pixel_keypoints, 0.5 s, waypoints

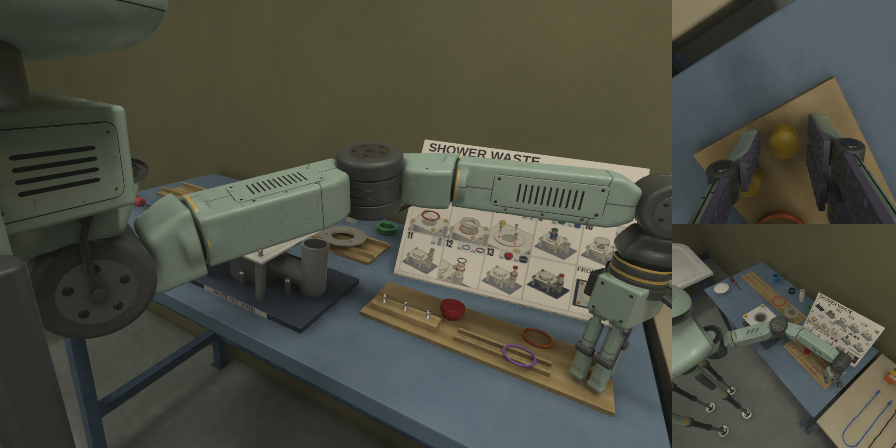R 376 204 562, -7 92 38, -87 12 -47, 36. Base. Camera 1252, 7 -93 -37

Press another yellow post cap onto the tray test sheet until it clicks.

R790604500764708485756714515 B500500500
